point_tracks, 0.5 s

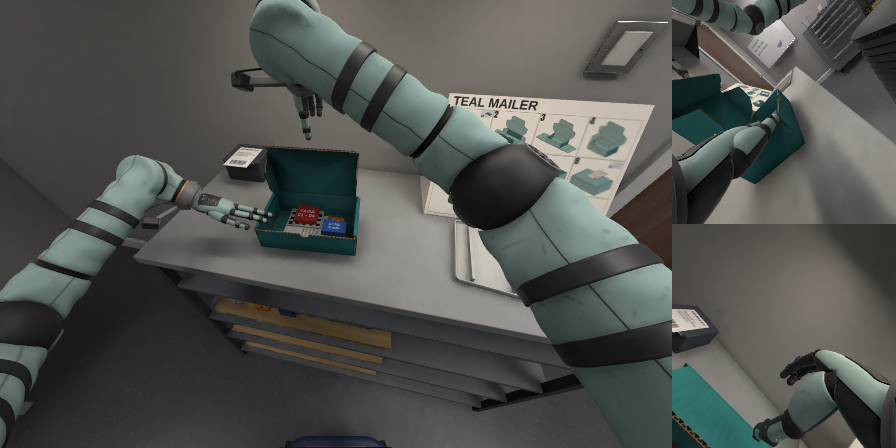R -49 -206 453, 3 51 86, 12 -86 50, 60, tips 13 3 105, 18 75 106, 3 76 105. L -236 16 547, 23 67 71, -97 21 11, 26, tips 47 -87 62, 23 -120 81, 4 -131 84. Base. Head 0 31. Camera 1269, 0 -70 -71
0: (301.3, 51.9, 0.350)
1: (306.9, 134.0, 0.433)
2: (314.0, 109.1, 0.474)
3: (0.013, 0.003, 0.105)
4: (0.018, 0.075, 0.106)
5: (0.003, 0.076, 0.105)
10: (207.4, 192.0, 0.462)
11: (229.7, 231.6, 0.549)
12: (247.0, 227.8, 0.544)
13: (0.047, -0.087, 0.062)
14: (0.023, -0.120, 0.081)
15: (0.004, -0.131, 0.084)
base: (0.000, 0.000, 0.000)
head: (-0.001, 0.549)

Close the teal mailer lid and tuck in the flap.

0: (299.9, 61.7, 0.351)
1: (306.0, 141.9, 0.434)
2: (312.8, 116.3, 0.474)
4: (0.018, 0.076, 0.105)
5: (0.003, 0.075, 0.105)
10: (209.7, 194.8, 0.468)
11: (232.6, 233.2, 0.554)
12: (244.2, 231.0, 0.552)
14: (0.022, -0.113, 0.089)
15: (0.005, -0.123, 0.091)
head: (-0.003, 0.549)
